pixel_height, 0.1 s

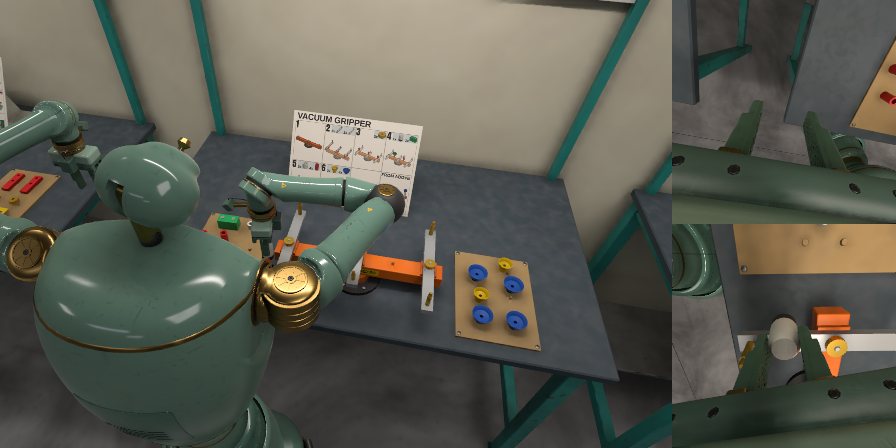R -161 861 740, -1 100 0, -3 0 100, 31. L -640 777 872, 0 100 0, 98 0 -18, 45. Base. Camera 1019, 2 72 69, 100 -3 0

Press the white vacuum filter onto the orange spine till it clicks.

R286243163500507499490 L090184242500500500500 B500500500
